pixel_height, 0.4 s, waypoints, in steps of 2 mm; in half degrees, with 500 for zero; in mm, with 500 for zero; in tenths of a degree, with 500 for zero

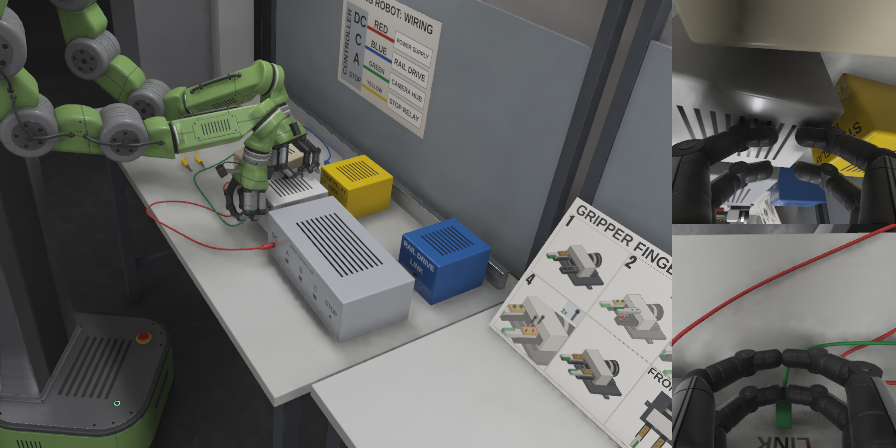R -167 882 1261, -21 97 -16, -55 2 84, 0, tips 18 -8 130, 18 5 130, -18 8 131, -18 -10 131. L -27 820 1360, 40 85 -34, 68 -2 73, 13, tips 18 16 127, 18 -13 126, -18 -17 130, -18 17 130. Base. Camera 1726, 4 57 82, 100 -7 0

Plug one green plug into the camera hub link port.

R239218420500500500501t500502500i500498499m500497498r500504498 L300183443499500502506t500501504i500496505m500500500r500500500 B500500500
